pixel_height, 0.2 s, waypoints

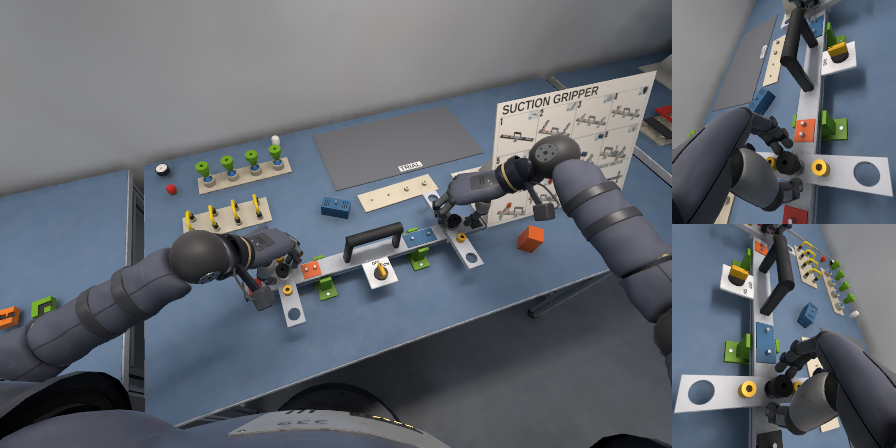R 265 585 392, 1 100 0, -98 1 17, 37, tips 15 21 124, 24 73 125, 6 73 125, -10 40 65, -22 39 60. L -108 583 269, 0 100 -1, -64 0 -77, 37, tips 15 -21 124, 24 -73 126, 7 -73 125, -10 -40 66, -21 -38 59. Base. Head 6 57. Camera 689, 0 84 55, 100 0 0

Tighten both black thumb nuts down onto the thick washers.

R454218106500439501501t500500500i500500500m500500500r500500501l500500500 L281269106501439501501t500500500i500500499m500500500r500500500l500500500 B500500500 E500500
